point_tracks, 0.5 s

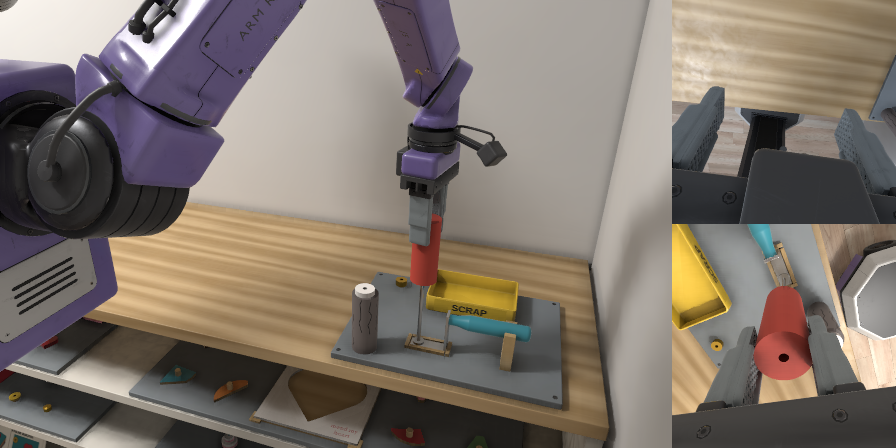R 131 8 782, 0 91 42, -52 36 -78, 40. L -210 -277 982, 0 91 42, 92 16 -37, 94. Base. Camera 537, -1 -91 -42
0: (431.4, 147.8, 0.732)
1: (433.3, 221.0, 0.805)
2: (417.3, 236.0, 0.759)
10: (212.6, -1.8, 0.932)
11: (246.1, 71.9, 0.961)
12: (193.3, 68.0, 1.003)
base: (0.000, 0.000, 0.000)

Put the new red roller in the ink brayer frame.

0: (430.4, 153.2, 0.735)
1: (422.4, 225.8, 0.808)
2: (427.7, 240.6, 0.763)
10: (212.3, -1.9, 0.931)
11: (245.9, 71.8, 0.961)
12: (193.1, 68.0, 1.002)
